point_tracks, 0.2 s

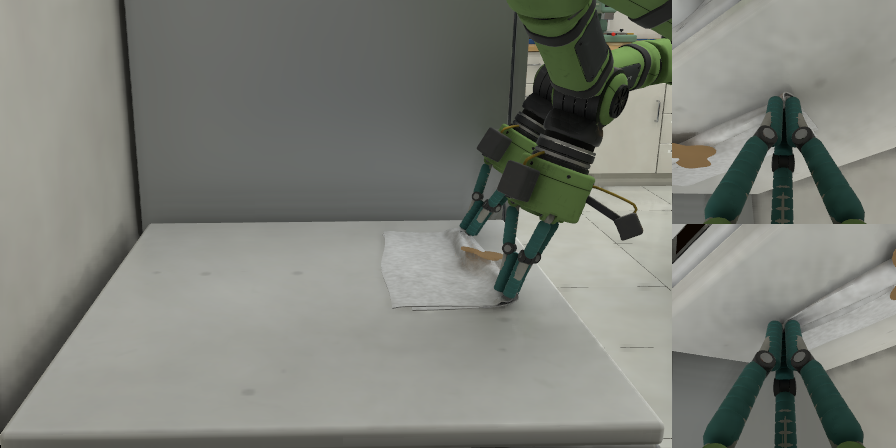R 194 3 1119, -50 83 24, 1 29 -96, 5. L 196 70 886, -33 92 19, 5 22 -98, 4. Camera 1199, 0 -96 -29
0: (517.9, 153.0, 1.090)
1: (469.8, 222.4, 1.131)
2: (472.9, 227.4, 1.108)
10: (549.5, 185.5, 0.863)
11: (511.5, 287.8, 0.875)
12: (505.9, 281.6, 0.898)

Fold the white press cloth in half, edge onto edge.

0: (517.9, 152.8, 1.090)
1: (470.1, 222.7, 1.129)
2: (472.6, 226.8, 1.110)
10: (547.3, 169.2, 0.857)
11: (515.3, 277.5, 0.850)
12: (501.5, 263.5, 0.908)
